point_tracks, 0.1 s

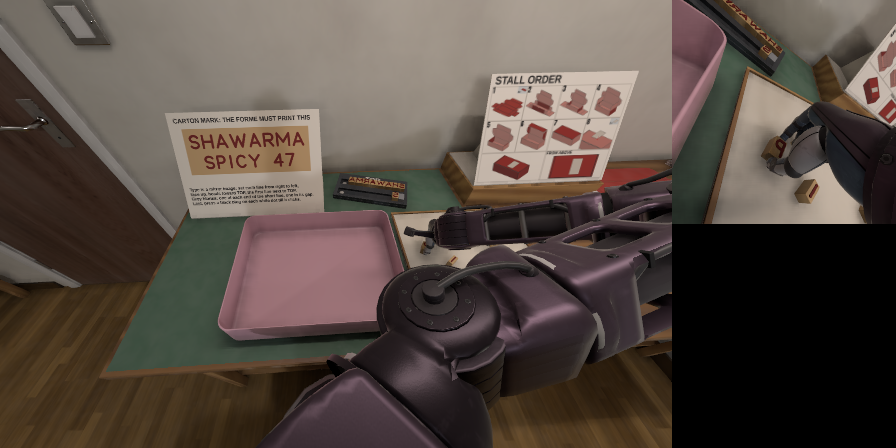R 247 58 605, 0 66 75, 37 -70 61, 16, tips 13 18 104, 12 57 106, 6 36 62, -8 34 56, -18 33 50. Base. Head -49 49. Camera 524, 0 -66 -75
0: (442.4, 213.6, 0.515)
1: (425.5, 249.4, 0.594)
2: (427.1, 239.4, 0.616)
3: (0.013, 0.018, 0.104)
4: (0.012, 0.057, 0.106)
5: (0.006, 0.036, 0.062)
6: (-0.008, 0.034, 0.056)
7: (-0.018, 0.033, 0.050)
base: (0.000, 0.000, 0.000)
head: (-0.860, 0.849)

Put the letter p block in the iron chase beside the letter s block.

0: (442.4, 213.6, 0.514)
1: (425.6, 248.9, 0.595)
2: (427.0, 240.0, 0.614)
3: (0.013, 0.022, 0.104)
4: (0.013, 0.052, 0.105)
6: (-0.008, 0.034, 0.055)
7: (-0.018, 0.033, 0.049)
head: (-0.858, 0.849)
